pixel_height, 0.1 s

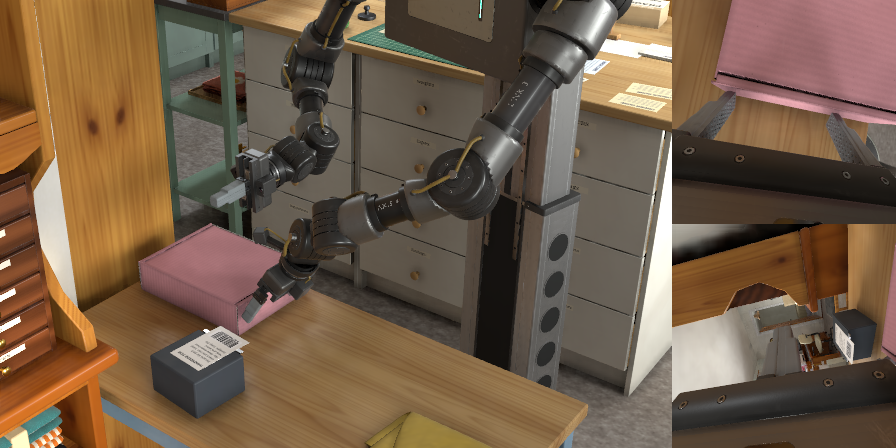R -223 882 1731, -65 5 -76, 3 100 4, 0. L -128 1062 1658, -42 84 34, 62 -1 79, 110. Base. Camera 1109, 0 47 88, 100 0 0

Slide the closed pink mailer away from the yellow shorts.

R217199227500500500501 L267300047500500500500 B500500500
